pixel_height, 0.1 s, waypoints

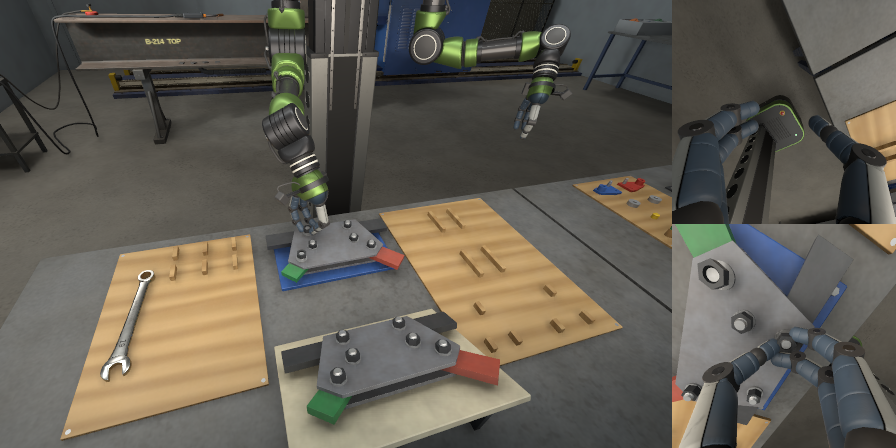R -46 485 577, -3 100 -1, -74 -1 67, 0, tips 0 -12 143, 12 15 146, -12 -8 136. L 593 374 946, 0 100 1, -30 0 -95, 55, tips 0 37 146, 12 -35 146, -12 -36 146. Base. Camera 537, 2 63 77, 100 -4 0

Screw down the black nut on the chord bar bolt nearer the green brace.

R308226053498542497500t500517493i500478490m500506504 L521128164500500500501i500500500m500500500 B500500500
